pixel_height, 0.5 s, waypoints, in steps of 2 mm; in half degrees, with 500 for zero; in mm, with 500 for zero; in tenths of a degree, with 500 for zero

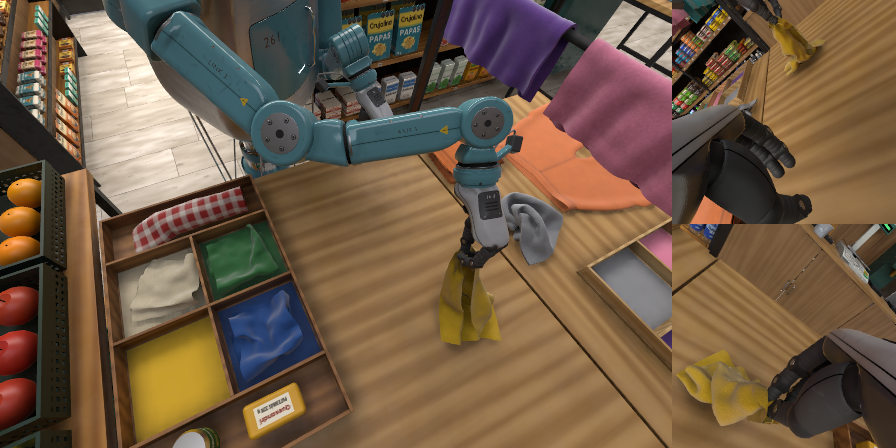R 251 467 242, 0 100 -3, 20 -3 -98, 0, tips 14 43 123, 24 52 125, 3 51 124. L 117 526 567, 7 100 -6, -71 9 70, 30, tips 15 -24 124, 21 -70 125, 4 -69 125. Base. Camera 1379, 3 85 53, 100 -4 0

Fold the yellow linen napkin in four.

R464239476502503501501t504519491i496486494m501495497 L374144426500500500501t501500500i500500500m500500500 B500500500
